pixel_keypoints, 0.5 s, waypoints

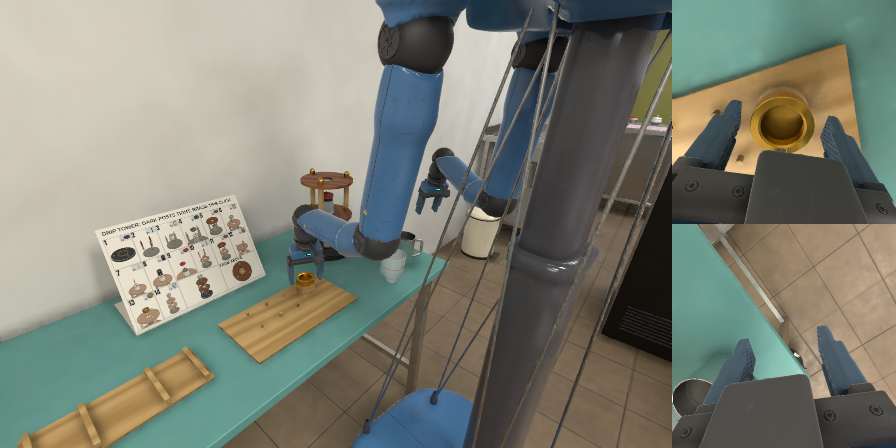R 357 -59 1354, -10 78 62, 93 -14 33, 65. L -98 170 1104, -6 85 52, 95 -12 29, 82. Base. Camera 662, 1 -91 -41

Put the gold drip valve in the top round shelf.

R597438500 L469529497479573493458577502
